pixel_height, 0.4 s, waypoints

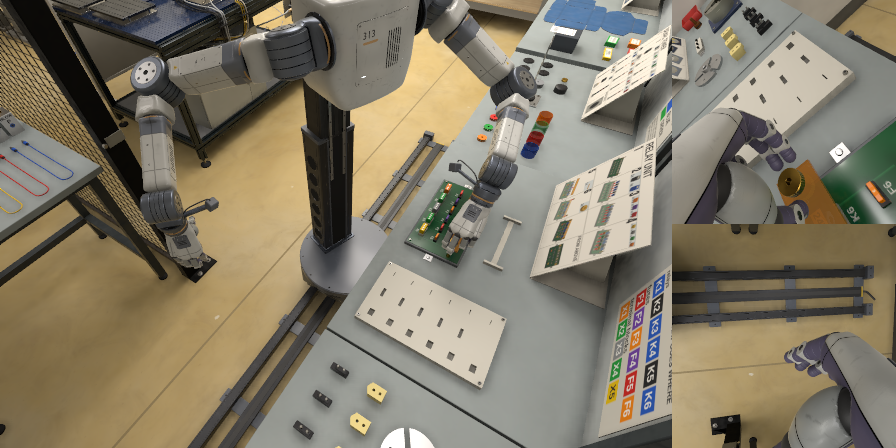R -401 809 605, -21 71 67, 21 70 -68, 96, tips 15 -12 123, 21 106 124, 4 106 125, -13 107 122, -28 104 102. L 314 824 601, 0 100 1, 63 -1 78, 36, tips 15 -21 124, 24 -72 125, 7 -72 125, -10 -40 65, -21 -40 59. Base. Camera 910, -1 78 63, 100 2 0

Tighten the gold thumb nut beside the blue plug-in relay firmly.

R196239101500500500500t500500500 L453241085499409500501t500500500i500500500m500499500r500500500l500501501
